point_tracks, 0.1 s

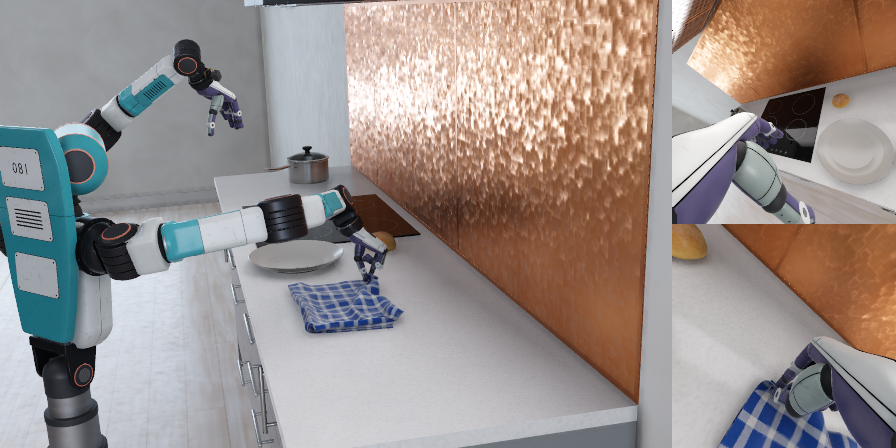R 85 132 2112, -7 97 23, 98 2 21, 0, tips 15 40 122, 17 52 120, 7 33 71, -8 29 64, -17 31 56. L -295 -257 2183, 5 97 26, -56 24 -80, 93, tips 15 10 122, 21 -103 119, 4 -105 123, -13 -106 119, -28 -102 98. Camera 1615, -5 -96 -26
0: (371.8, 229.2, 2.084)
1: (364.2, 274.2, 2.110)
2: (371.7, 274.2, 2.114)
3: (0.015, 0.040, 0.122)
4: (0.017, 0.052, 0.120)
5: (0.007, 0.033, 0.071)
6: (-0.008, 0.029, 0.064)
7: (-0.017, 0.031, 0.056)
10: (220.9, 81.6, 2.152)
11: (210.4, 130.1, 2.138)
12: (238.5, 123.9, 2.228)
13: (0.015, 0.010, 0.122)
14: (0.021, -0.103, 0.119)
15: (0.004, -0.105, 0.123)
16: (-0.013, -0.106, 0.119)
17: (-0.028, -0.102, 0.098)

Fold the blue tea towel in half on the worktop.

0: (373.4, 232.1, 2.084)
1: (363.9, 276.8, 2.109)
2: (371.4, 277.2, 2.113)
3: (0.019, 0.072, 0.104)
4: (0.023, 0.023, 0.104)
5: (0.007, 0.032, 0.070)
6: (-0.009, 0.029, 0.062)
7: (-0.016, 0.031, 0.058)
10: (221.0, 81.6, 2.152)
11: (210.5, 130.1, 2.138)
12: (238.6, 123.9, 2.228)
